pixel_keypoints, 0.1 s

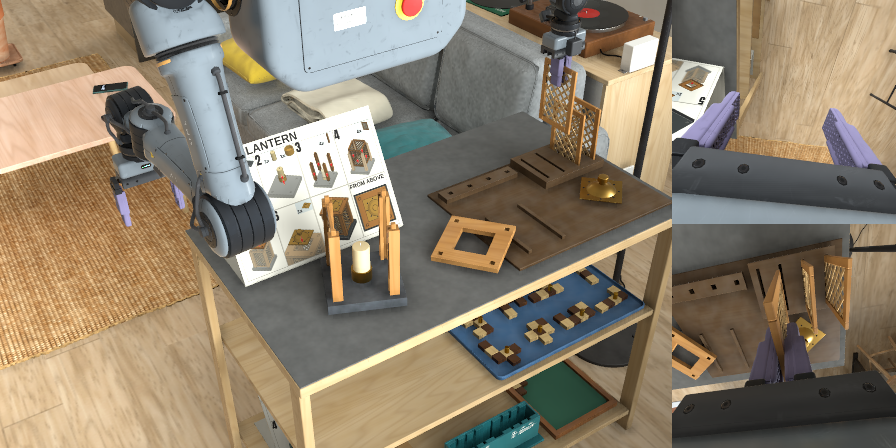R 545 -354 1942, 6 81 58, 87 -33 37, 10. L -345 -29 1497, 5 81 59, -87 32 -36, 94. Base. Camera 1966, -5 -81 -59

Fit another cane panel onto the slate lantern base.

R726213499717284499723281498 L305394500 B500500500
